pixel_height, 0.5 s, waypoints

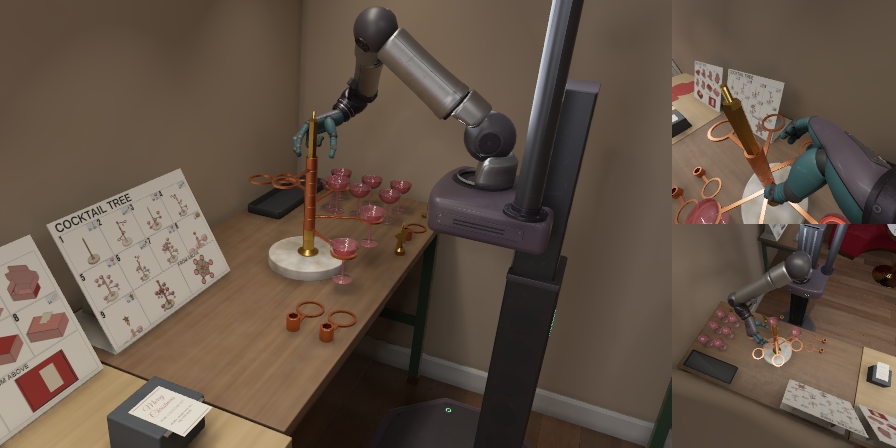R -29 467 1523, -6 76 -64, -100 0 10, 74, tips 15 2 125, 24 91 126, 6 91 126, -10 41 66, -22 39 60. Base. Camera 775, 2 41 91, 100 -6 0

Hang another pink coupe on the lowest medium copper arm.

R343151255546471501521t500490500i500510500m500511500r500500500l500500500 B500500500
